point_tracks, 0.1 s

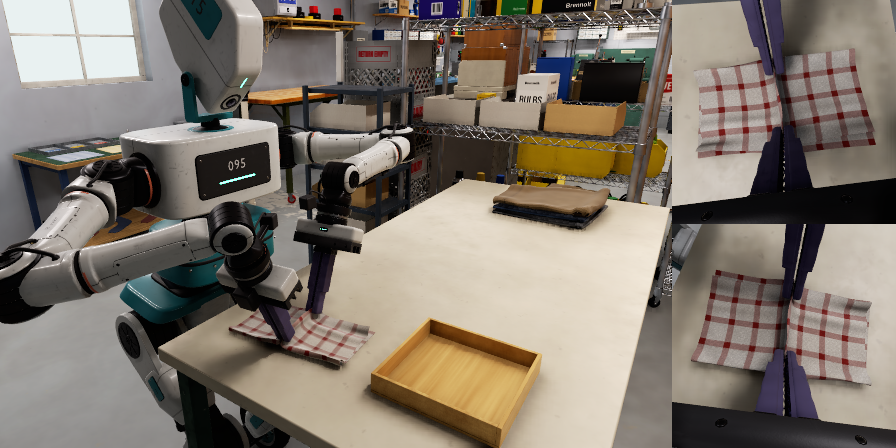R -91 193 853, 22 72 66, 87 15 -46, 3. L -42 162 938, -19 98 -4, -87 -16 46, 3. Base. Camera 499, -2 -94 -34
0: (261.9, 288.5, 0.774)
1: (278.3, 329.3, 0.859)
2: (289.1, 332.7, 0.848)
10: (325.4, 245.4, 0.943)
11: (308.6, 304.2, 0.944)
12: (318.5, 306.9, 0.933)
base: (0.000, 0.000, 0.000)

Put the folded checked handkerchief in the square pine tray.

0: (261.5, 280.1, 0.770)
1: (277.4, 322.1, 0.854)
2: (289.2, 325.6, 0.842)
10: (325.8, 238.6, 0.938)
11: (308.2, 297.5, 0.939)
12: (319.3, 300.5, 0.927)
